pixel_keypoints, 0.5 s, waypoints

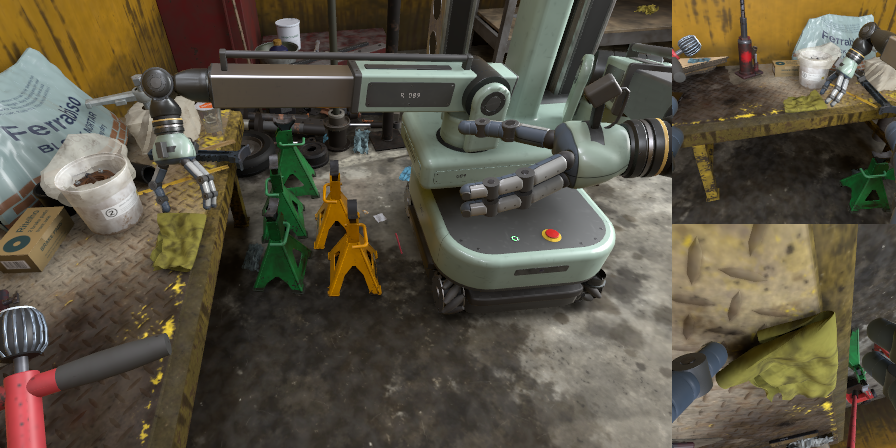R -326 -43 858, 12 97 20, 97 -7 -23, 88, tips 0 -46 146, 12 60 147, -12 59 147. L 157 -74 460, -96 2 29, 20 -67 71, 126, tips 0 75 145, 12 -74 147, -12 -74 147. Camera 1024, -4 -73 -68

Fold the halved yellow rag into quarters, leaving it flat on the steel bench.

R351396547332480504374475510t500495500i500490500m500491500 L753391500
